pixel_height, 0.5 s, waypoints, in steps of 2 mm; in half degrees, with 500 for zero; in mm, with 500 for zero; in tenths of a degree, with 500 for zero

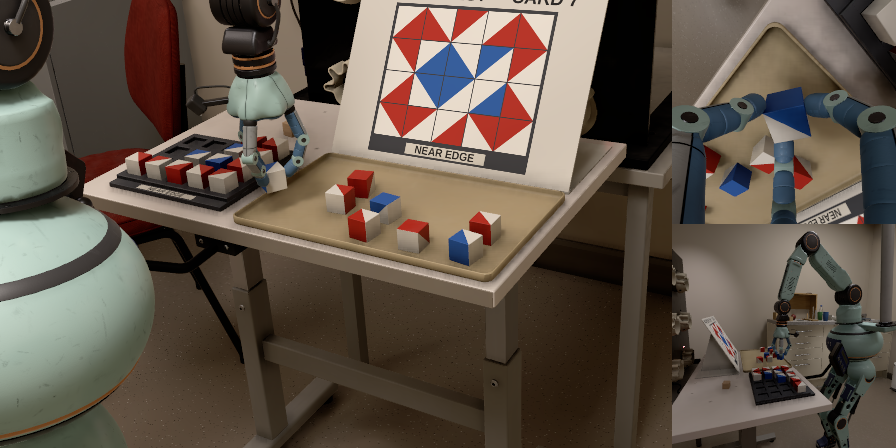R -146 519 1220, 1 100 0, 37 0 93, 35, tips 0 -25 146, 22 13 146, -22 13 146. Base. Camera 1312, -4 45 89, 100 9 0

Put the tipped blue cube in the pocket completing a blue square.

R217122406499443500485t500504499i496497498m505497498 B500500500
